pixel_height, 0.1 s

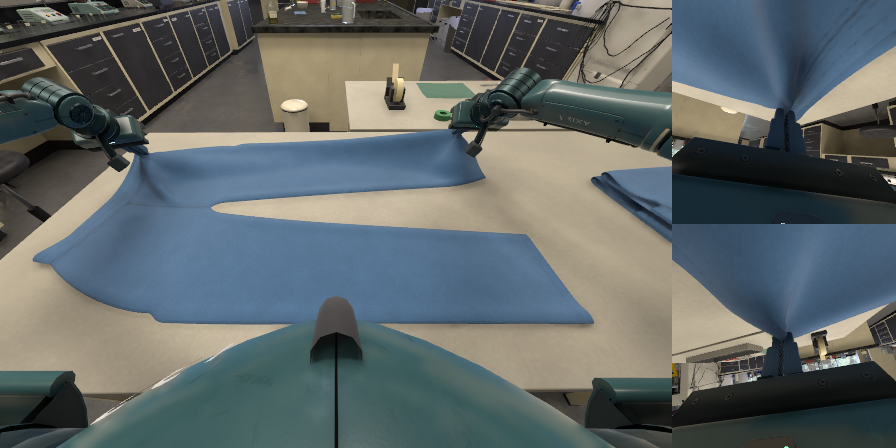R 332 280 598, 7 66 75, -100 -1 10, 3. L -506 303 529, -21 76 62, -95 1 -32, 3. Base. Head 0 48. Camera 371, 0 74 67, 100 0 0

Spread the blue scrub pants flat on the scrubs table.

R462124108509501499498 L135147079507502502499 B500500500
